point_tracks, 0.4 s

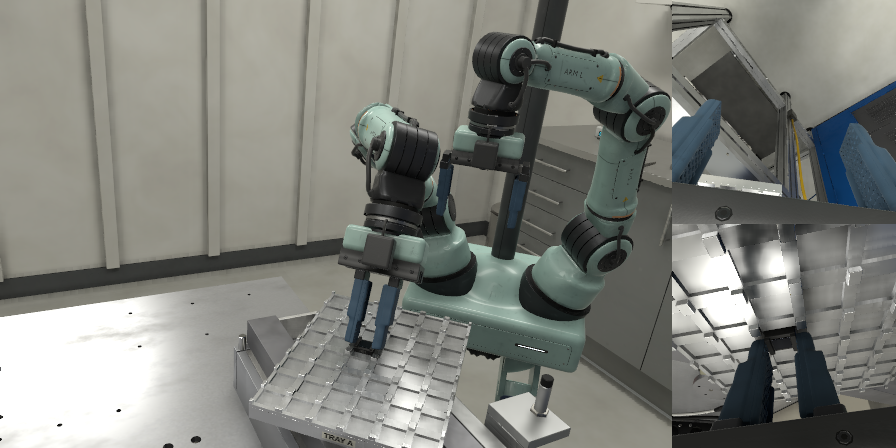R 36 130 673, -23 97 -10, 94 19 -28, 21. L 212 -18 865, -7 93 37, 94 19 -28, 94. Camera 503, 7 -93 -37
0: (387.6, 234.8, 0.685)
1: (348.7, 330.0, 0.679)
2: (382.5, 338.6, 0.667)
10: (489.5, 132.3, 0.821)
11: (514.6, 217.8, 0.849)
12: (438.1, 204.1, 0.881)

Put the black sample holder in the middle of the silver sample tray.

0: (387.4, 236.4, 0.687)
1: (341.3, 329.6, 0.682)
2: (389.8, 342.0, 0.666)
